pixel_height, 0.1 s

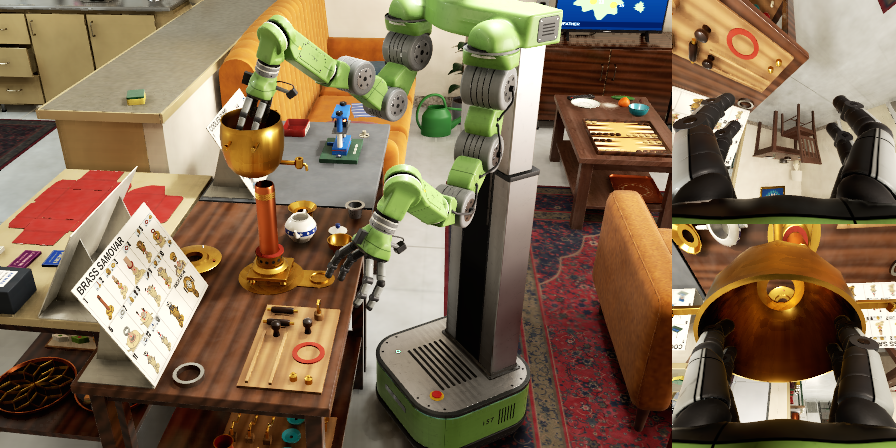R -233 654 1710, -32 94 7, -16 2 -99, 114, tips 18 -64 149, 18 66 151, -18 63 151, -18 -69 148. L 14 862 1252, -46 85 -25, 47 0 -88, 109, tips 18 63 147, 18 -63 147, -18 -63 147, -18 62 147. Base. Camera 1111, -1 49 87, 100 2 0

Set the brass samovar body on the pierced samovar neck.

R257128457499499500512t504441451i500563440m500565440r500440443 L349287248500500500501t500499500i500500500m500500500r500500500 B500500500
